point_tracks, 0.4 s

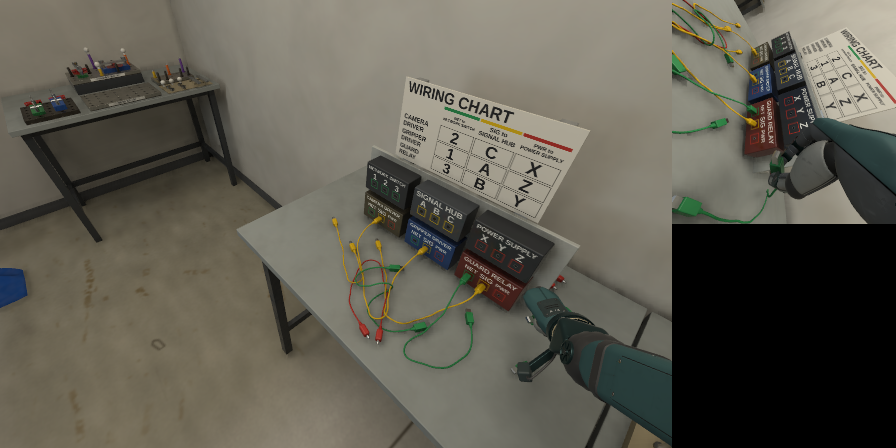R 409 192 629, 45 49 75, -7 -81 58, 3, tips 15 35 124, 16 60 125, 7 45 63. Base. Head 60 41. Camera 708, 0 -75 -66
0: (541.7, 300.6, 0.539)
1: (541.6, 324.7, 0.622)
2: (536.5, 313.5, 0.635)
3: (0.015, 0.035, 0.124)
4: (0.016, 0.060, 0.125)
5: (0.007, 0.045, 0.063)
base: (0.000, 0.000, 0.000)
head: (1.050, 0.723)

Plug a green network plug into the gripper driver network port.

0: (569.1, 288.3, 0.505)
1: (552.8, 316.0, 0.595)
2: (550.8, 305.7, 0.605)
3: (0.017, 0.052, 0.118)
4: (0.019, 0.045, 0.119)
5: (0.007, 0.045, 0.062)
head: (1.049, 0.723)
